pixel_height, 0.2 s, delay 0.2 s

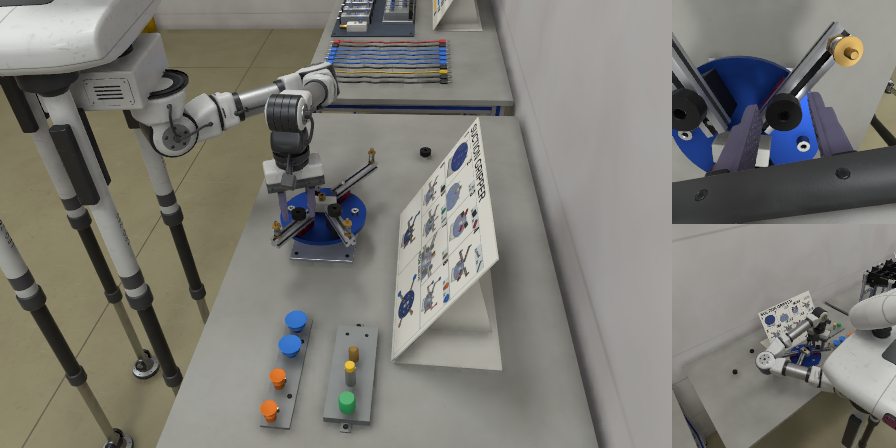R -113 688 880, 0 100 -1, -97 0 -22, 42. Base. Camera 820, -3 63 77, 100 5 0

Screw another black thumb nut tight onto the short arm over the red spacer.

R298211132500455500500 B500500500
